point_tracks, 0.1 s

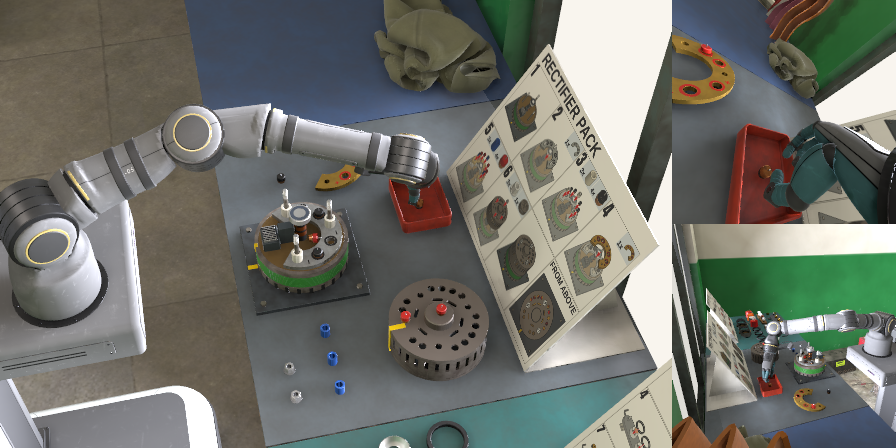R 143 -53 1666, 2 64 76, 43 -70 57, 11, tips 15 23 90, 15 56 92, 5 37 60. Base. Camera 1279, -2 -65 -76
0: (423.1, 141.3, 1.574)
1: (416.4, 197.9, 1.657)
2: (423.5, 185.4, 1.675)
3: (0.015, 0.023, 0.090)
4: (0.015, 0.056, 0.092)
5: (0.005, 0.037, 0.060)
base: (0.000, 0.000, 0.000)

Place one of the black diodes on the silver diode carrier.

0: (420.7, 130.3, 1.554)
1: (414.0, 188.2, 1.637)
2: (421.2, 175.5, 1.655)
3: (0.015, 0.022, 0.090)
5: (0.005, 0.036, 0.062)
